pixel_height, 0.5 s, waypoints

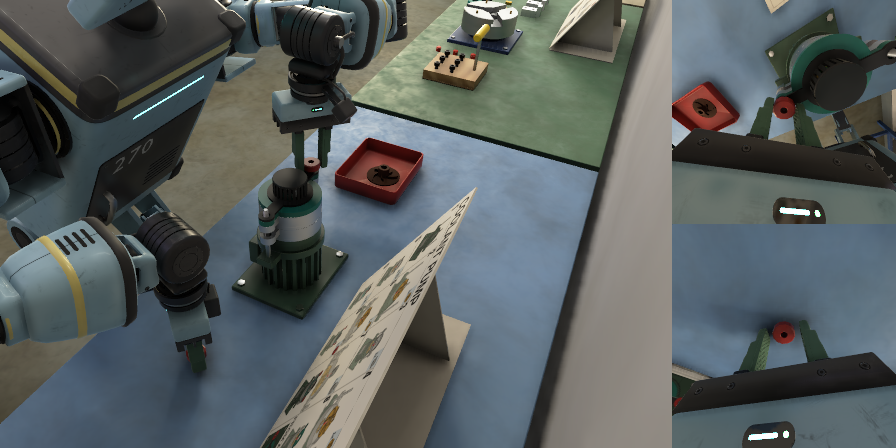R -190 689 516, 0 100 0, -37 0 93, 42. L -25 509 760, -1 100 1, -93 0 -36, 29. Base. Camera 707, 2 65 76, 100 -3 0

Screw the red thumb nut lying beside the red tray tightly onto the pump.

R194349019 L311159198499534501471 B500499500
